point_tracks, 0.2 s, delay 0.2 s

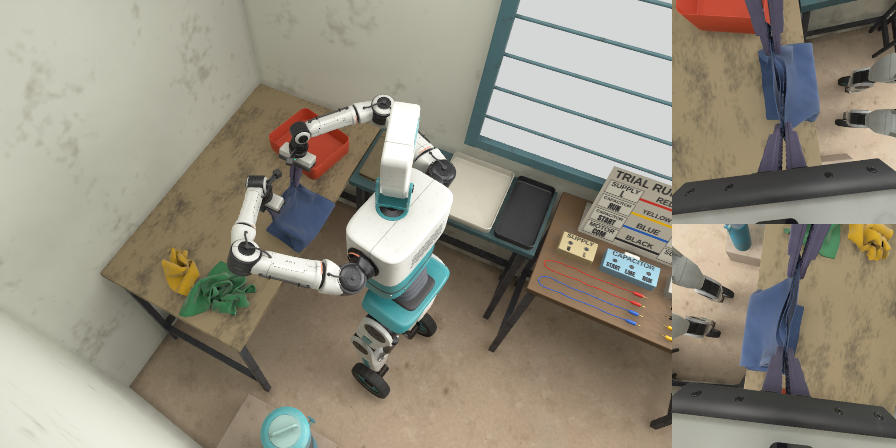R -158 -157 1941, -14 60 79, -88 -44 18, 6. L -230 -42 1876, 9 32 94, 88 42 -23, 6. Base. Camera 2596, -4 -52 -85
0: (296.0, 160.0, 1.847)
1: (296.6, 183.3, 1.939)
2: (290.7, 180.4, 1.944)
10: (265.8, 199.7, 1.763)
11: (275.9, 213.0, 1.873)
12: (269.8, 210.1, 1.879)
base: (0.000, 0.000, 0.000)

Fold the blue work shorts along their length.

0: (288.0, 162.1, 1.886)
1: (287.9, 184.3, 1.979)
2: (283.5, 182.1, 1.983)
10: (257.5, 200.4, 1.803)
11: (268.1, 213.7, 1.912)
12: (262.0, 210.7, 1.919)
